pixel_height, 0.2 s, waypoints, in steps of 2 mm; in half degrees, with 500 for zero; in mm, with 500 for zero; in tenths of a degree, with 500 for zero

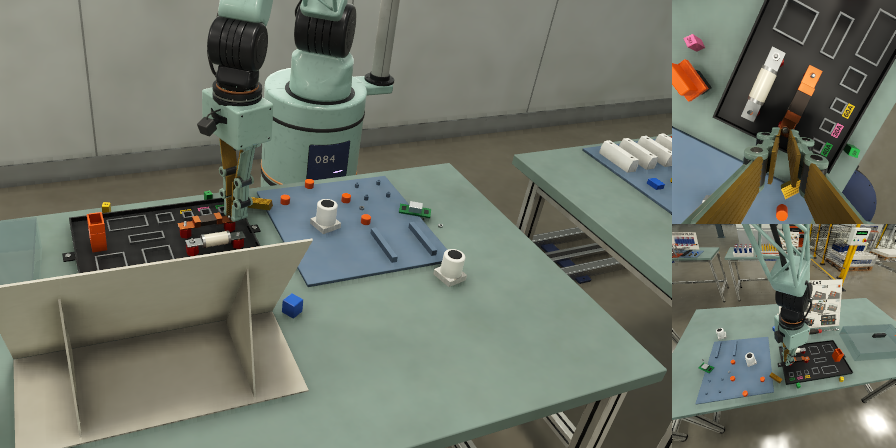R -130 761 1161, 0 100 -1, -66 1 75, 13. Base. Camera 1617, 5 56 83, 100 -10 0

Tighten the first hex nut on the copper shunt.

R233205428500458500500
